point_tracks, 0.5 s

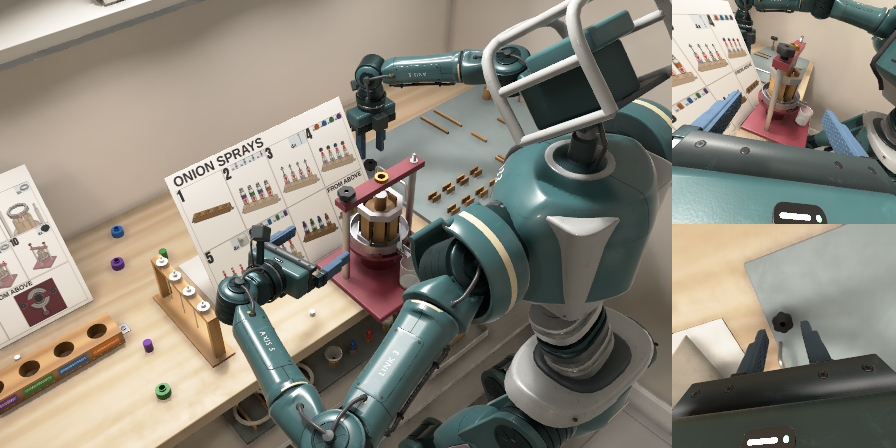R 83 -179 1672, 3 75 66, 81 -41 42, 44. L -35 39 1236, 58 -39 72, 81 37 -45, 109. Base. Camera 1057, -3 -74 -67
0: (370.0, 105.3, 1.592)
1: (359.1, 153.2, 1.659)
2: (380.4, 143.5, 1.686)
10: (271.5, 274.8, 1.150)
11: (344.7, 259.2, 1.207)
12: (286.7, 231.1, 1.265)
base: (0.000, 0.000, 0.000)

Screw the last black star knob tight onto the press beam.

0: (369.5, 110.3, 1.603)
1: (358.6, 157.6, 1.669)
2: (379.7, 147.9, 1.696)
10: (271.3, 274.9, 1.150)
11: (344.6, 259.3, 1.207)
12: (286.6, 231.1, 1.265)
